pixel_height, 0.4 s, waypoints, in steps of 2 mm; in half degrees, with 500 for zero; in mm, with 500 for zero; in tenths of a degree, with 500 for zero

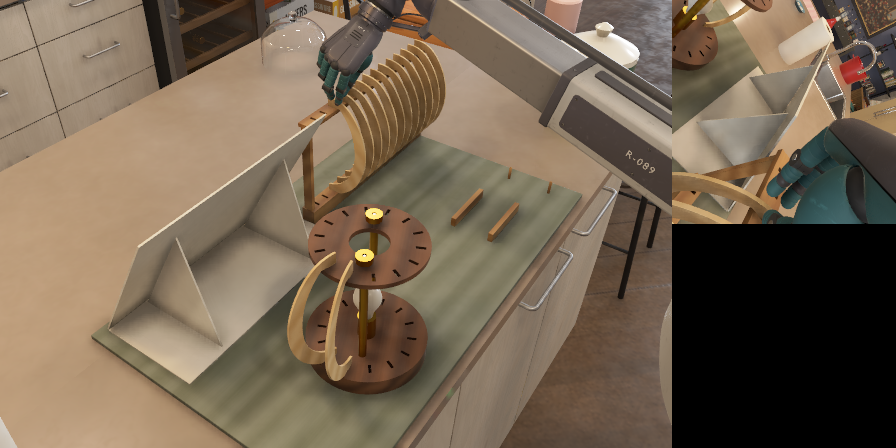R 2 592 1086, -27 94 20, -59 0 -80, 9, tips 15 36 121, 24 60 122, 6 60 123, -8 31 78, -18 32 71. Base. Camera 1776, 0 64 77, 100 1 0

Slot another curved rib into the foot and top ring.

R336100585500500500501t500500500m500501500r500500500l500500500 B500500500
